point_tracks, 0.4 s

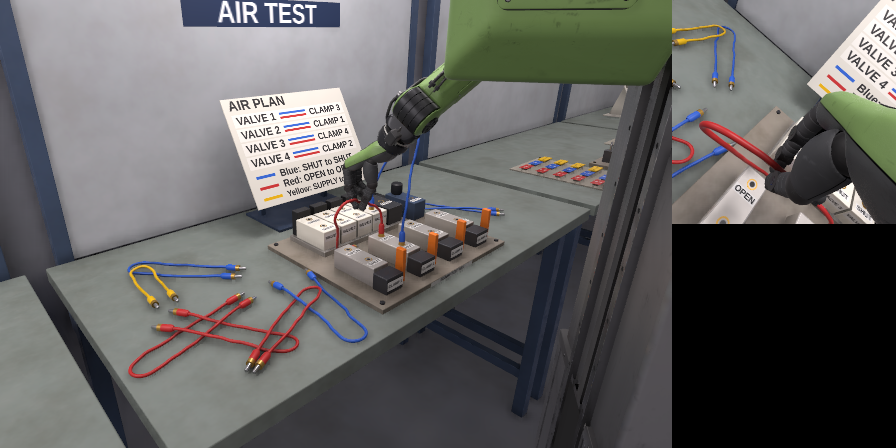R 51 -44 955, -1 93 36, -82 -22 53, 0, tips 20 39 124, 21 53 125, 6 33 92, -9 32 92. Base. Camera 1361, 0 -92 -39
0: (361.2, 145.0, 0.912)
1: (363.3, 203.0, 0.950)
2: (355.2, 201.1, 0.961)
3: (0.020, 0.039, 0.124)
4: (0.021, 0.053, 0.125)
5: (0.006, 0.033, 0.092)
6: (-0.009, 0.032, 0.092)
base: (0.000, 0.000, 0.000)

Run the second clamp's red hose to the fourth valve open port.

0: (356.9, 133.5, 0.902)
1: (359.3, 191.3, 0.948)
2: (351.8, 189.0, 0.960)
3: (0.020, 0.040, 0.124)
4: (0.021, 0.051, 0.125)
5: (0.006, 0.033, 0.091)
